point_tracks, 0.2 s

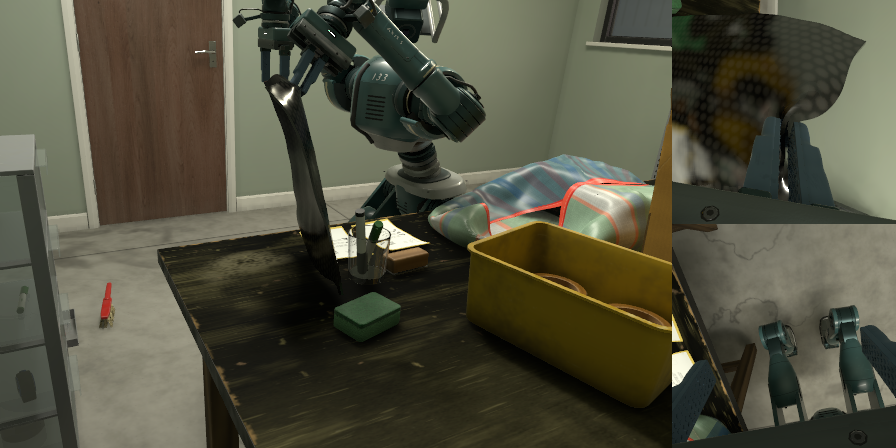R -151 -354 1287, -5 93 36, -46 -34 82, 110. L -62 -235 887, -40 85 -34, -75 -51 -41, 8. Camera 450, 5 -93 -36
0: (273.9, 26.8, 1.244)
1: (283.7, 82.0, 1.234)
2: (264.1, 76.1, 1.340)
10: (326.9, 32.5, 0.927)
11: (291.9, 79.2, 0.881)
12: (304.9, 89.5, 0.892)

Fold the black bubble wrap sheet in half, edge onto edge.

0: (273.8, 27.0, 1.244)
1: (283.5, 82.2, 1.234)
2: (264.0, 76.2, 1.340)
10: (327.5, 35.7, 0.953)
11: (292.5, 78.9, 0.903)
12: (302.9, 88.9, 0.915)
